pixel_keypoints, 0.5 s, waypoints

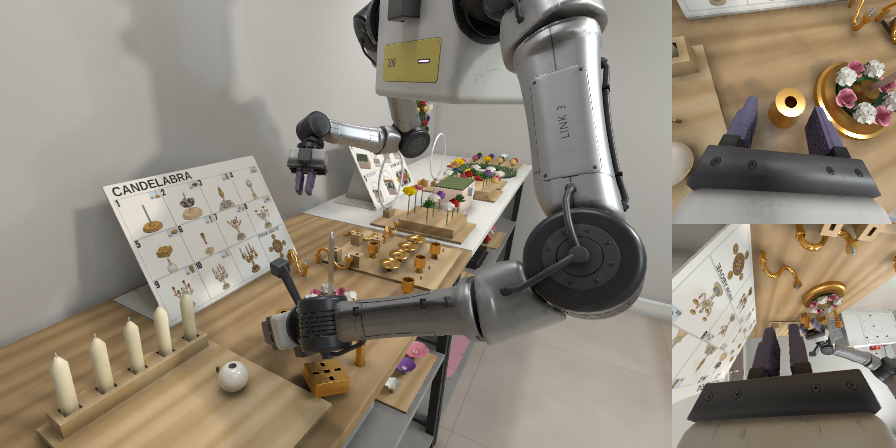R -83 -91 1034, -12 96 -24, 98 8 -17, 15. L -89 184 719, -42 25 87, 87 -16 46, 60. Base. Camera 473, 2 -94 -34

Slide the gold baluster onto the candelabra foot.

R474383500 L470651531466645526426663527 B500500500
